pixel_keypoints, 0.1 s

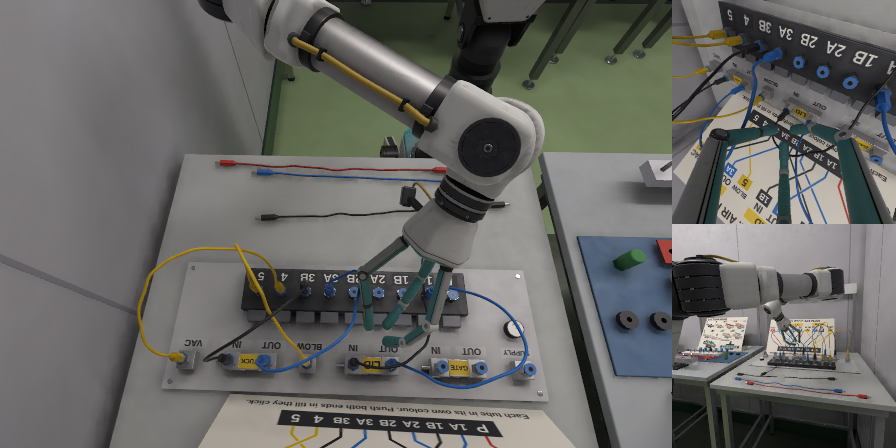R 66 146 508, -36 81 47, 93 37 7, 22, tips 0 -17 199, 15 9 199, -15 9 199. Base. Camera 654, -1 -43 -90

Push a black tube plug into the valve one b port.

R587549487533638494563654495t500500500i500500500m499500500 B500500500
